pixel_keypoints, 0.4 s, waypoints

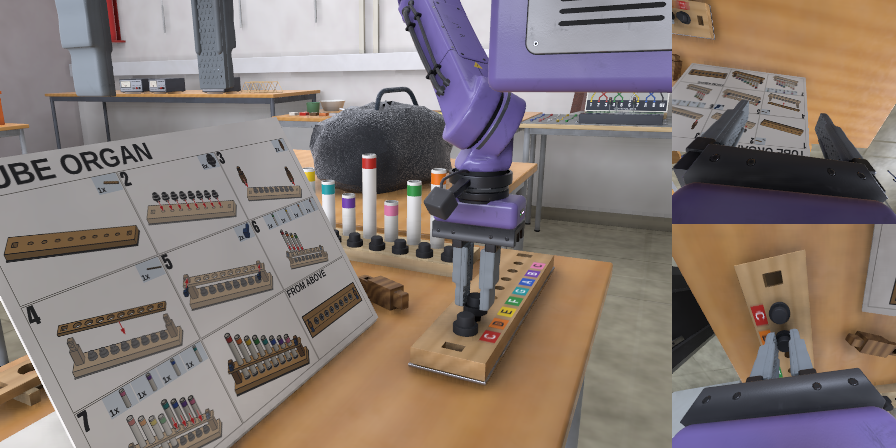R 167 85 688, 2 96 27, -87 -12 49, 19. L -121 -103 396, 3 96 27, -55 24 -80, 94. Base. Camera 330, -2 -96 -27

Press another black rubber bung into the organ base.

R642464501646611508630606494 L305080500
